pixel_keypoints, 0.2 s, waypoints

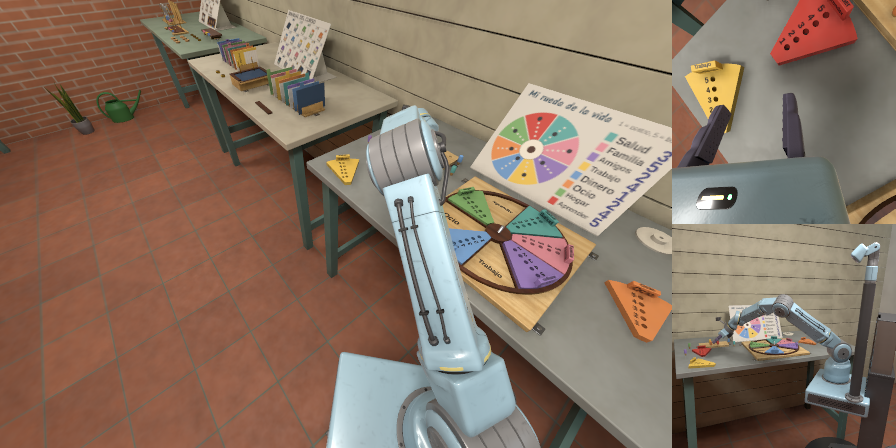R 188 -255 852, -11 -7 99, 99 -11 10, 62. Base. Camera 1448, 0 -65 -76

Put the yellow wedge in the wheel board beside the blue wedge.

R552362525529379521552375522 B500500500
